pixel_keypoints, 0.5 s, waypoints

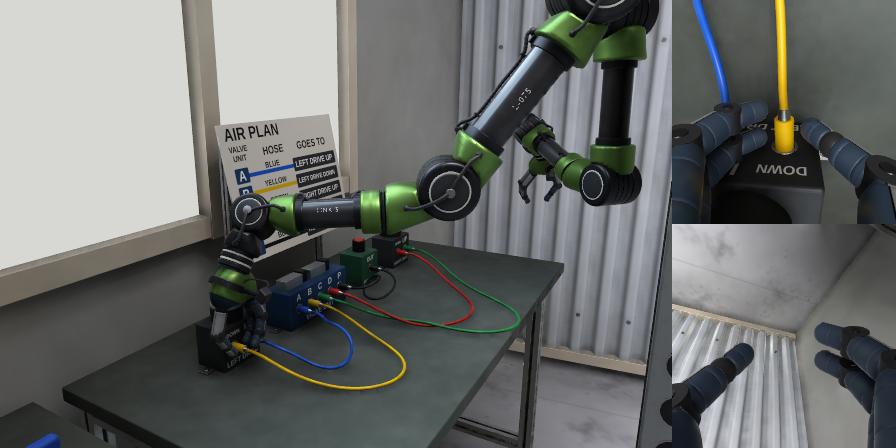R 619 -84 1678, 1 82 57, -100 0 1, 45, tips 0 -32 146, 12 31 147, -12 30 146. L -173 220 1000, 8 94 32, -62 30 -72, 25, tips 0 22 146, 12 -20 146, -12 -20 147. Base. Camera 516, -2 -97 -25

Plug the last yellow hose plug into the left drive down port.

R707407500707458500689458500t500500500i500500500m500500500 L425555473403656458430642477t500510500i500490500m500489500 B500500500
